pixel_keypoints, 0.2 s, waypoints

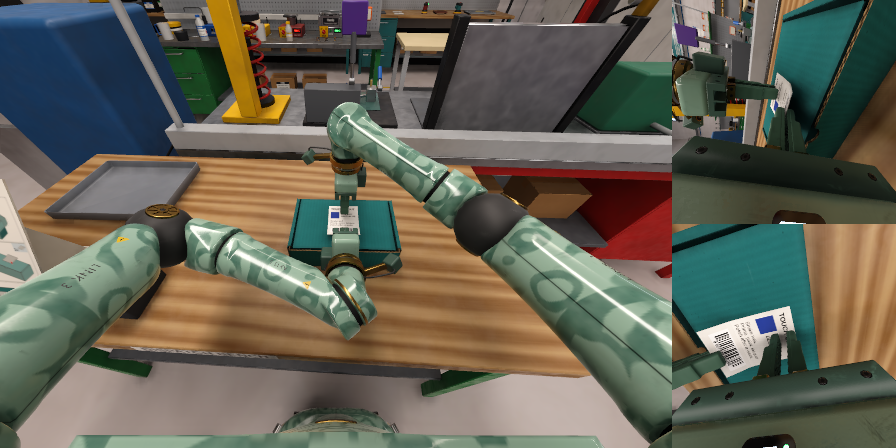R 22 -44 583, 0 66 75, 3 -75 66, 10. L 19 23 516, 2 -46 89, 0 89 46, 2. Base. Head 0 48. Camera 500, 0 -66 -75

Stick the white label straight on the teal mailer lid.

R509416504507481504507468504 L508563493507522498507505491 B500500500
